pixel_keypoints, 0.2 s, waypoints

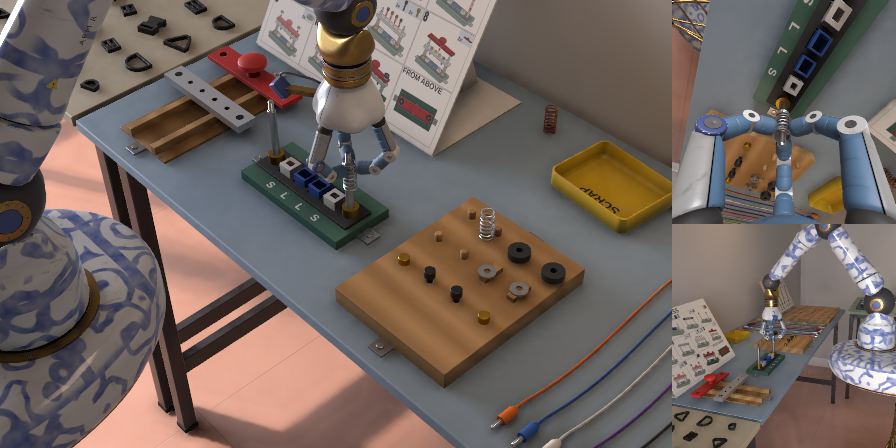R 20 -70 1402, 4 74 67, 76 -46 46, 14, tips 0 -17 131, 12 7 131, -12 7 131. Base. Camera 988, -5 -74 -67

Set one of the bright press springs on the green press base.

R511330512509445514520435509t500508495i488494492m510493492 B500500500
